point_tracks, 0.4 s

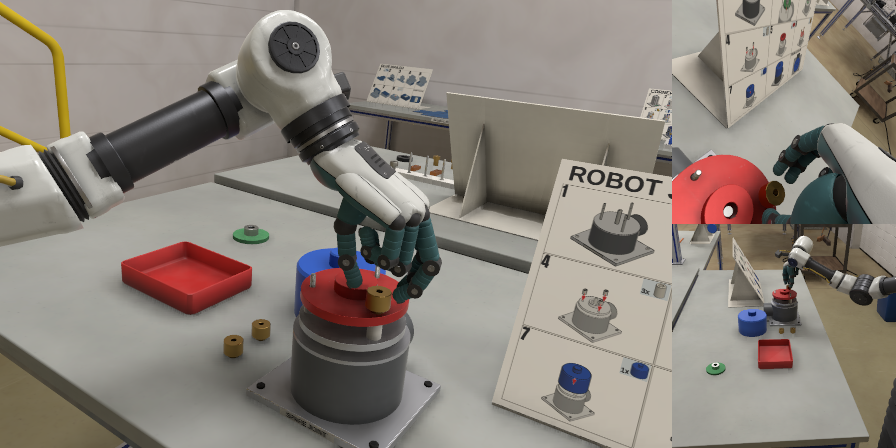R 42 55 526, -8 94 33, 94 18 -28, 33, tips 15 23 124, 24 70 125, 6 70 125, -10 40 66, -21 39 59. Base. Camera 387, 8 -94 -33
0: (391.9, 158.9, 0.486)
1: (352.6, 274.1, 0.533)
2: (404.7, 285.2, 0.518)
3: (0.015, 0.023, 0.124)
4: (0.024, 0.070, 0.125)
5: (0.006, 0.070, 0.125)
6: (-0.010, 0.040, 0.066)
7: (-0.021, 0.039, 0.059)
base: (0.000, 0.000, 0.000)

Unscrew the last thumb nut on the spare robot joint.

0: (390.3, 169.3, 0.490)
1: (350.8, 282.8, 0.537)
2: (403.7, 294.3, 0.522)
3: (0.015, 0.022, 0.125)
4: (0.024, 0.071, 0.125)
5: (0.006, 0.071, 0.126)
6: (-0.010, 0.040, 0.067)
7: (-0.021, 0.039, 0.060)
